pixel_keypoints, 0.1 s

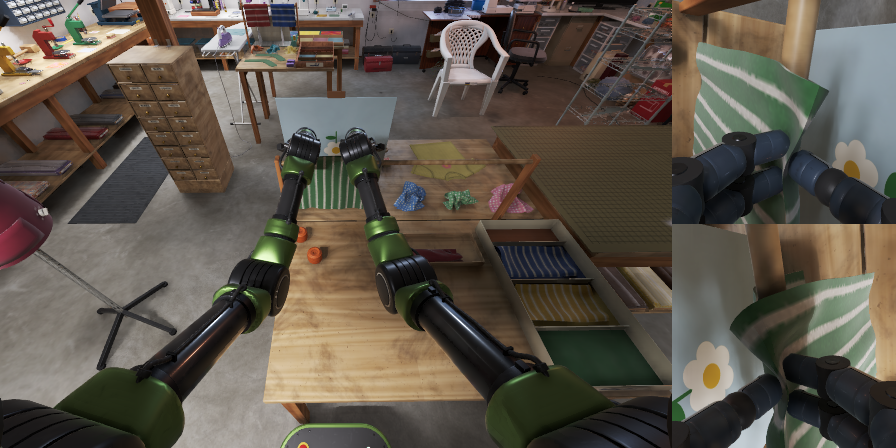R 62 -219 903, 3 15 99, -4 99 -15, 0, tips 0 -9 143, 12 7 145, -12 8 145. L -93 -218 901, -3 16 99, -5 -99 15, 0, tips 0 11 143, 12 -6 145, -12 -5 145. Base. Head 0 48. Camera 881, 0 -67 -75

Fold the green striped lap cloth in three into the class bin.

R520375484517397486518405485t500502500i500499500m500499499 L468375483472397485472405484t500498499i500502499m500501499 B500500500 E499500
